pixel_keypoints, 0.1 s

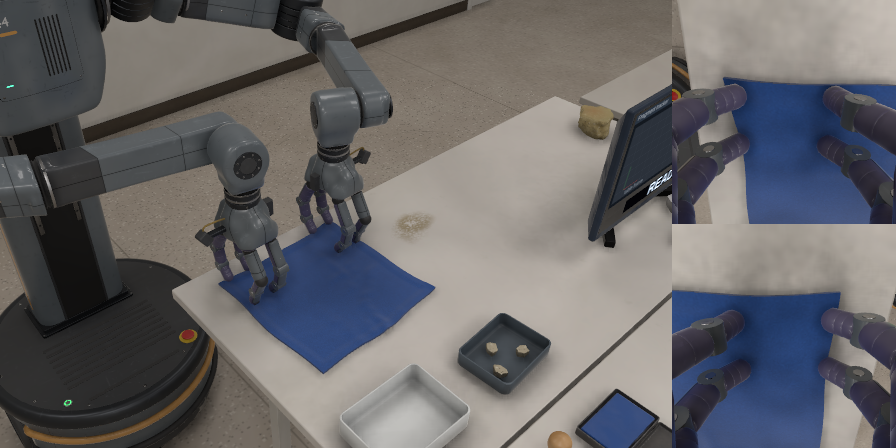R -156 100 1208, -1 79 61, -68 -45 57, 59, tips 22 -39 176, 22 39 175, -22 39 175, -22 -39 175. L -5 14 1322, 0 79 61, 68 45 -58, 59, tips 22 39 176, 22 -39 175, -22 -39 175, -22 39 175. Camera 1579, 0 -79 -61

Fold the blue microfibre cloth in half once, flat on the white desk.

R409511505429605504401571506t500500500i500500500m500500500r500500500 L496441506511529504482502506t500500500i500500500m500500500r500500500
